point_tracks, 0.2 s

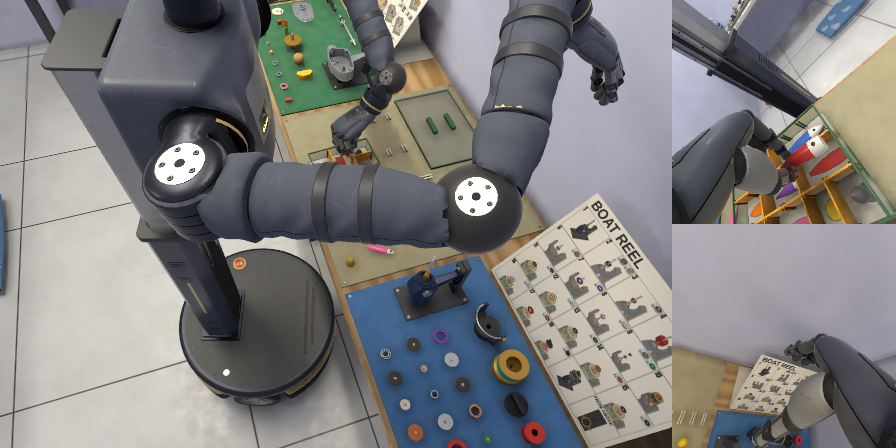R 349 -214 710, -3 53 85, 100 1 2, 96, tips 15 -12 123, 21 106 124, 4 106 125, -13 107 122, -28 104 102. L 26 -192 1193, 1 66 75, 94 -27 22, 2, tips 16 -34 125, 16 -58 126, 6 -45 62, -11 -43 56, -22 -42 51. Base. Camera 1764, 3 -53 -85
0: (599.9, 14.5, 0.608)
1: (522.9, 84.6, 0.709)
2: (596.8, 85.9, 0.712)
3: (0.015, -0.012, 0.123)
4: (0.021, 0.106, 0.124)
5: (0.004, 0.106, 0.125)
6: (-0.013, 0.107, 0.122)
7: (-0.028, 0.104, 0.102)
10: (345.2, 110.5, 1.103)
11: (349.0, 148.4, 1.196)
12: (341.1, 150.4, 1.191)
13: (0.016, -0.034, 0.125)
14: (0.016, -0.058, 0.126)
15: (0.006, -0.045, 0.062)
16: (-0.011, -0.043, 0.056)
17: (-0.022, -0.042, 0.051)
base: (0.000, 0.000, 0.000)

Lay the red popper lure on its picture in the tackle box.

0: (600.0, 14.7, 0.608)
1: (523.0, 84.7, 0.709)
2: (596.8, 86.0, 0.712)
10: (344.5, 110.8, 1.109)
11: (348.8, 149.6, 1.198)
12: (341.5, 151.4, 1.194)
13: (0.017, -0.046, 0.122)
14: (0.018, -0.048, 0.123)
17: (-0.022, -0.041, 0.052)
